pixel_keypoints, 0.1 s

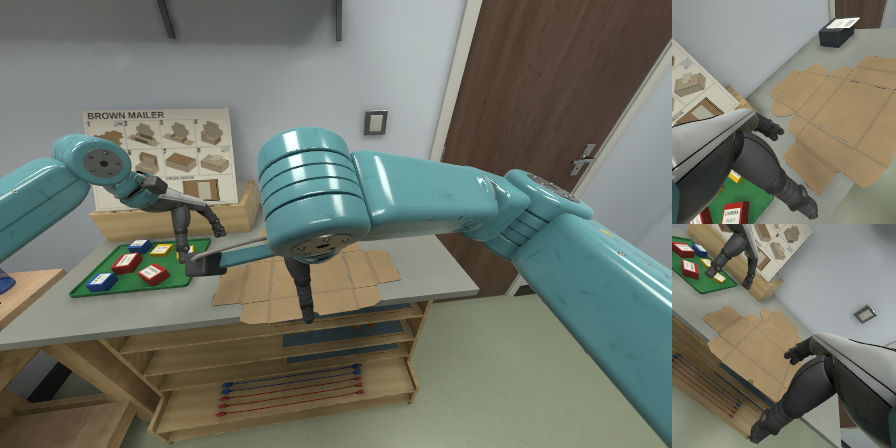R -44 87 346, 0 83 56, -13 -56 82, 96, tips 15 -12 123, 21 106 124, 4 106 125. L -288 42 489, 19 92 36, -14 39 -91, 96, tips 15 12 123, 21 -106 124, 4 -106 125. Base. Head -7 34. Camera 1350, 0 -83 -56

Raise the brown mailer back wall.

R464483500 L351442519352541526385505521 B500500500
